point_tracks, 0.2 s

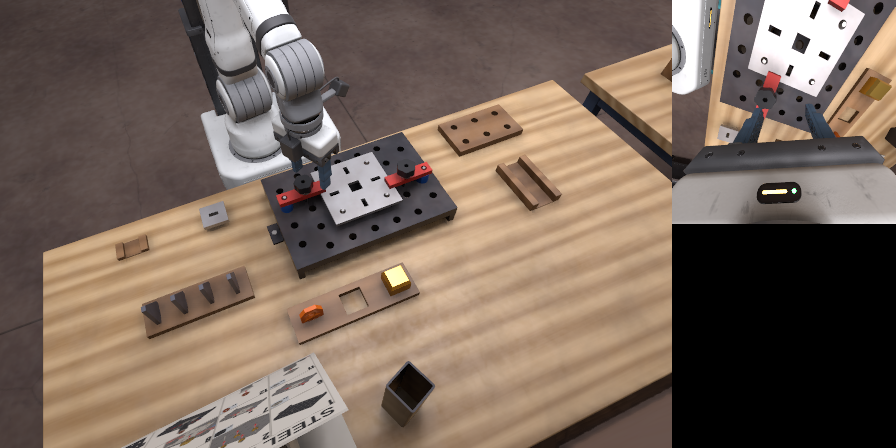R -47 -96 763, 5 56 83, 77 51 -39, 60. Base. Camera 1522, -5 -55 -83
0: (302.4, 124.2, 0.664)
1: (294.5, 162.9, 0.779)
2: (326.1, 182.3, 0.747)
base: (0.000, 0.000, 0.000)

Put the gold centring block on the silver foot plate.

0: (326.0, 142.7, 0.643)
1: (311.1, 182.4, 0.755)
2: (350.1, 196.4, 0.732)
